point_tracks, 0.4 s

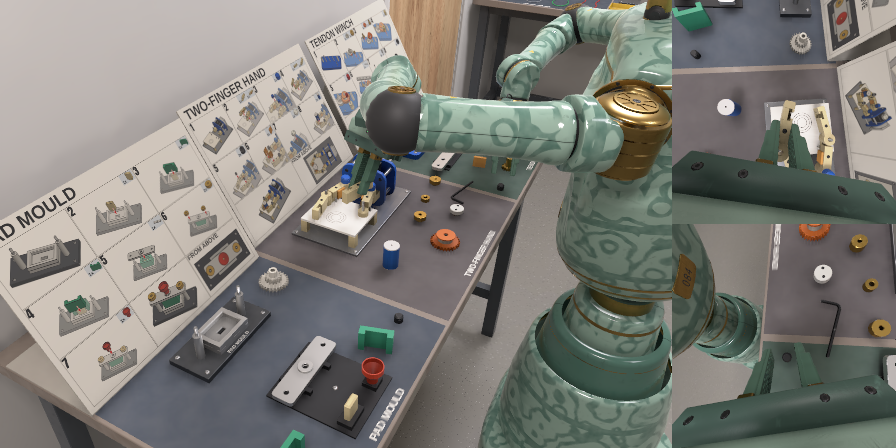R 376 -122 1342, -12 99 11, -97 -14 20, 30. L 45 -73 1155, -32 91 28, -70 -42 58, 13. Base. Camera 1539, 0 -81 -58
0: (510.7, 114.8, 1.329)
1: (514.0, 170.0, 1.337)
2: (491.3, 167.3, 1.347)
10: (379.1, 126.0, 1.122)
11: (352.0, 181.9, 1.165)
12: (364.3, 188.5, 1.145)
base: (0.000, 0.000, 0.000)

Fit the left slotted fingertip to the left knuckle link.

0: (510.7, 114.8, 1.329)
1: (514.0, 170.0, 1.337)
2: (491.2, 167.3, 1.347)
10: (372.7, 134.2, 1.142)
11: (350.4, 191.5, 1.176)
12: (358.5, 195.0, 1.166)
